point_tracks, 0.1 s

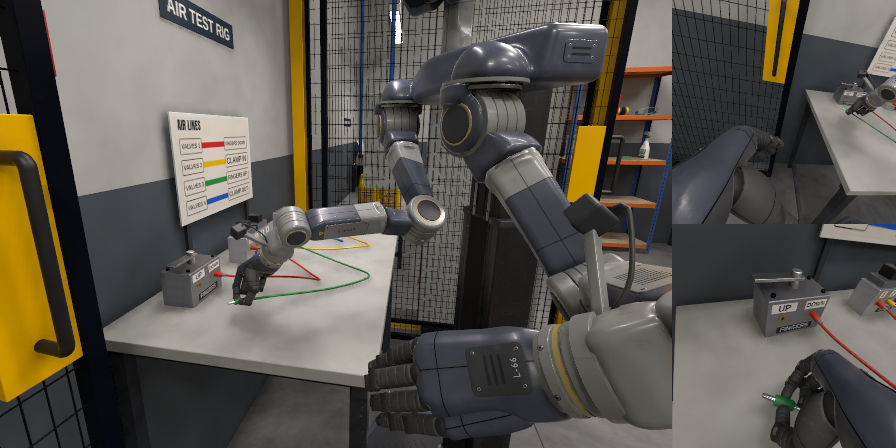R -222 188 816, -27 96 -5, -56 -12 82, 1, tips 17 35 106, 19 56 108, 7 44 64, -10 41 57, -21 41 52. L 100 151 364, -1 49 87, 100 -1 2, 96, tips 15 12 123, 21 -106 124, 4 -106 125, -13 -107 122, -28 -104 102. Base. Camera 430, 0 -97 -26
0: (253.5, 254.2, 0.822)
1: (240.1, 305.8, 0.807)
2: (237.1, 303.1, 0.824)
3: (0.017, 0.035, 0.106)
4: (0.019, 0.056, 0.108)
5: (0.007, 0.044, 0.064)
6: (-0.010, 0.041, 0.057)
7: (-0.021, 0.041, 0.052)
10: (474.2, 349.5, 0.259)
11: (488.3, 369.1, 0.365)
12: (376.3, 371.0, 0.363)
13: (0.015, 0.012, 0.123)
14: (0.021, -0.106, 0.124)
15: (0.004, -0.106, 0.125)
16: (-0.013, -0.107, 0.122)
17: (-0.028, -0.104, 0.102)
base: (0.000, 0.000, 0.000)

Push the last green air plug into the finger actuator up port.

0: (251.4, 251.4, 0.836)
1: (235.3, 301.0, 0.824)
2: (234.2, 298.4, 0.842)
3: (0.019, 0.044, 0.101)
4: (0.021, 0.046, 0.102)
5: (0.007, 0.045, 0.063)
7: (-0.021, 0.041, 0.051)
10: (474.3, 349.0, 0.260)
11: (488.4, 369.0, 0.365)
12: (376.4, 370.8, 0.363)
